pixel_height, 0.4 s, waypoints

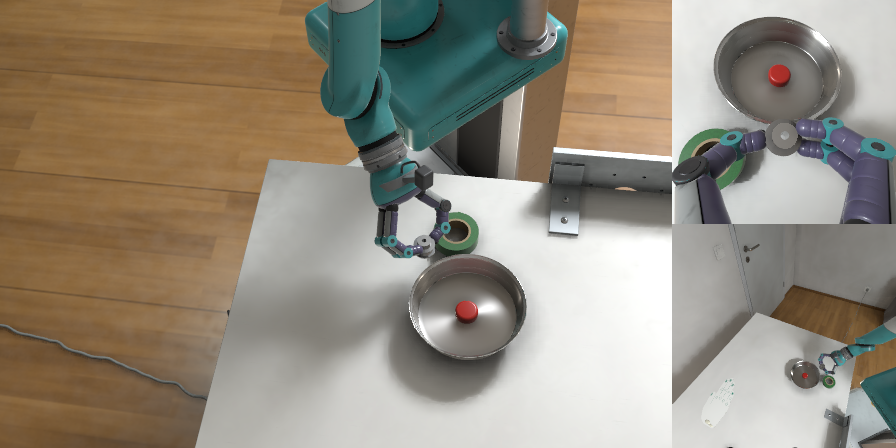R 16 1116 674, 35 68 -65, -78 -17 -60, 21, tips 0 -20 108, 10 16 109, -10 16 109. Camera 1181, -8 84 54, 100 9 0

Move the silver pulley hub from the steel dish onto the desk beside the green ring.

R389219039500513500485t500507497i500495498m500494497
